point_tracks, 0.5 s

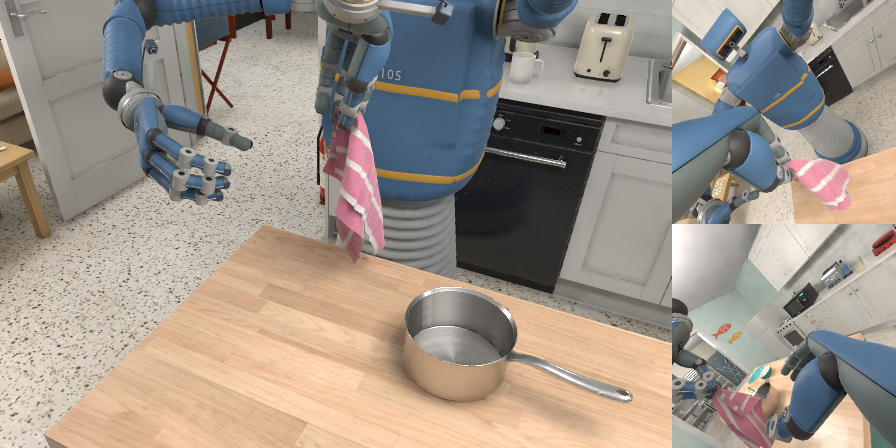R -197 -124 1038, 95 32 0, -19 56 -81, 90, tips 26 17 198, 37 133 200, 7 133 200, -22 134 193. L 22 -186 943, -21 78 58, -19 55 -81, 0, tips 26 -63 198, 36 -84 201, 7 -80 199, -22 -80 193. Camera 737, 1 -82 -57
0: (165.7, 134.5, 1.038)
1: (237.5, 142.2, 1.082)
2: (216.9, 170.0, 0.993)
3: (0.026, 0.017, 0.198)
4: (0.037, 0.133, 0.200)
5: (0.007, 0.133, 0.200)
6: (-0.022, 0.134, 0.193)
10: (366.1, 41.2, 0.873)
11: (347.4, 113.5, 0.935)
12: (349.4, 108.7, 0.951)
13: (0.026, -0.063, 0.198)
14: (0.036, -0.084, 0.201)
15: (0.007, -0.080, 0.199)
16: (-0.022, -0.080, 0.193)

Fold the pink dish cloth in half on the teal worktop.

0: (172.9, 130.1, 1.040)
1: (243.6, 140.3, 1.078)
2: (223.3, 165.4, 0.997)
3: (0.026, 0.024, 0.198)
4: (0.037, 0.126, 0.200)
5: (0.007, 0.126, 0.200)
6: (-0.022, 0.127, 0.193)
10: (366.2, 41.1, 0.873)
11: (347.5, 113.4, 0.935)
12: (349.5, 108.7, 0.951)
13: (0.030, -0.096, 0.185)
14: (0.035, -0.061, 0.192)
15: (0.008, -0.072, 0.195)
16: (-0.022, -0.081, 0.193)
